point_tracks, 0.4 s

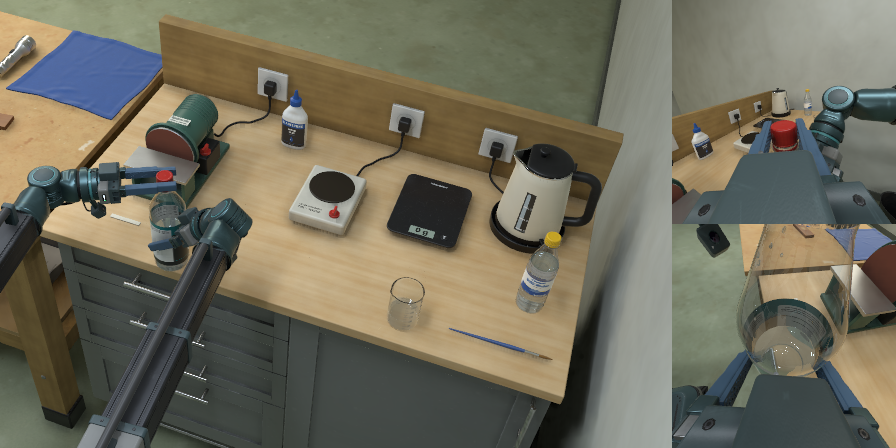R -359 24 1770, -65 13 74, 58 -54 61, 75. L -332 -90 1654, 98 -8 15, 16 71 -69, 34. Camera 1397, 8 -70 -71
0: (197.1, 227.2, 1.680)
1: (151.5, 246.7, 1.741)
2: (182.8, 222.4, 1.798)
10: (107.8, 182.2, 1.636)
11: (169.7, 186.9, 1.636)
12: (169.0, 169.0, 1.673)

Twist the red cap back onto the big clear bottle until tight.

0: (204.0, 219.9, 1.695)
1: (157.9, 247.0, 1.741)
2: (177.4, 221.2, 1.799)
10: (110.1, 171.9, 1.659)
11: (167.3, 182.7, 1.646)
12: (170.0, 176.1, 1.660)
